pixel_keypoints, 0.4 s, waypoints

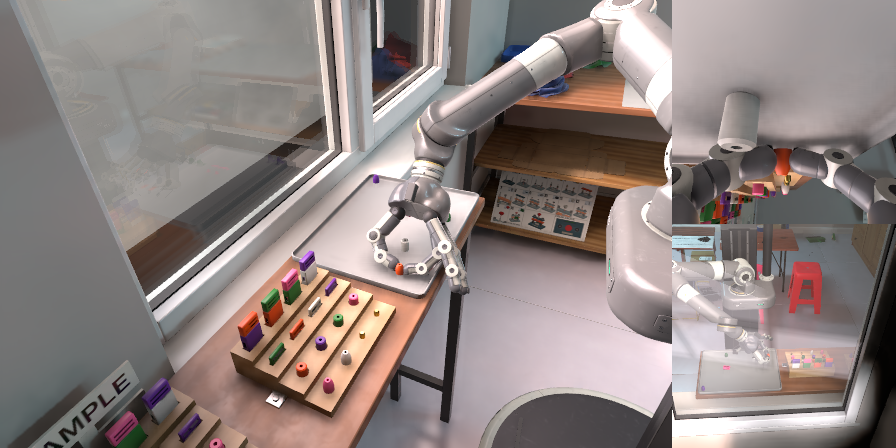R 119 86 818, -28 96 -8, 86 21 -47, 9, tips 0 -18 158, 30 111 168, 0 14 160, -30 110 168. Camera 552, -8 -82 -56

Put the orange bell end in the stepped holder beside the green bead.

R580477502558568500568572505t500501500i500500500m500497499r500500500
